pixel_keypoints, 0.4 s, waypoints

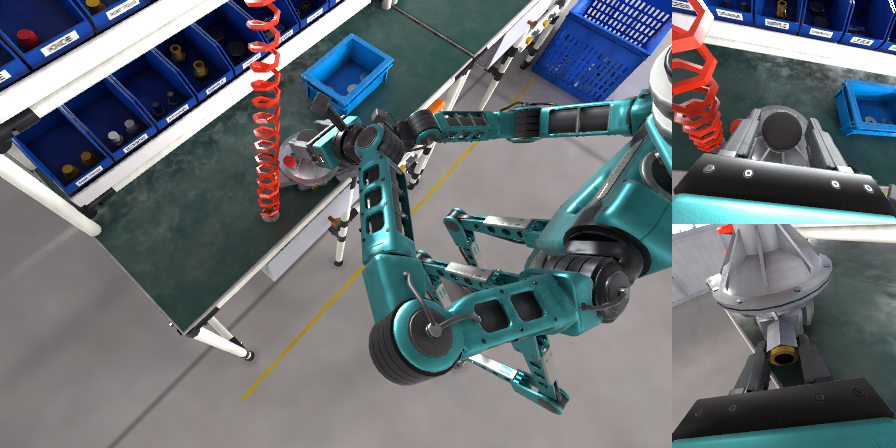R 6 -134 871, -90 38 23, -28 -88 38, 39. L -54 -172 739, -58 -26 77, 70 -64 31, 60. Camera 944, 4 -40 -91

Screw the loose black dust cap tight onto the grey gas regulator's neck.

R549380501503419508500408491 L521347529476347504468394495
